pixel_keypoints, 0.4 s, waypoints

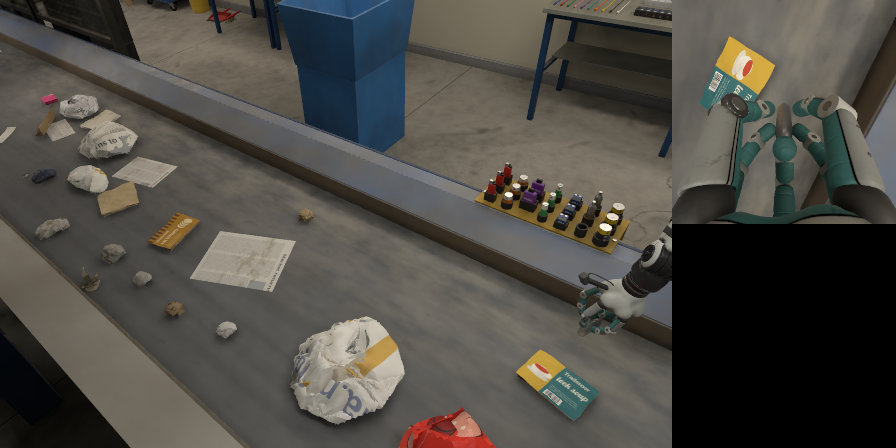R 643 242 1214, -22 66 72, 94 -6 34, 31, tips 0 -31 146, 29 -10 147, 11 15 148, 13 -17 93, -17 -6 148. Base. Camera 1189, -8 -74 -66

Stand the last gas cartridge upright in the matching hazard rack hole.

R785603499748643502762640499t500500500i500500500m498498499r500500500l502501499
